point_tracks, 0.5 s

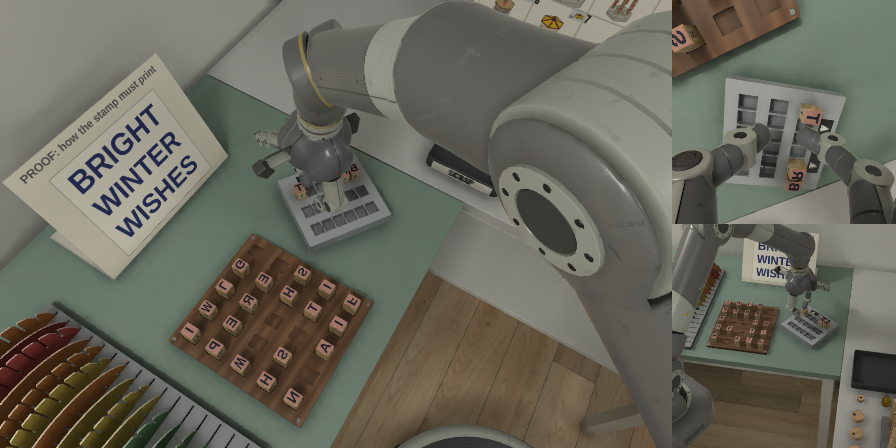R -36 -59 807, -9 43 90, -54 -78 32, 24, tips 0 -25 176, 30 125 157, 0 22 178, -30 125 157. Camera 749, 5 -49 -87
0: (316.6, 145.6, 0.699)
1: (320.0, 197.7, 0.800)
2: (305.9, 177.4, 0.814)
3: (0.000, -0.025, 0.176)
4: (0.030, 0.125, 0.157)
5: (0.000, 0.022, 0.178)
6: (-0.030, 0.125, 0.157)

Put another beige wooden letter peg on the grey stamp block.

0: (262.9, 196.8, 0.653)
1: (275.3, 244.7, 0.754)
2: (256.7, 224.8, 0.766)
4: (0.030, 0.124, 0.157)
6: (-0.030, 0.125, 0.156)
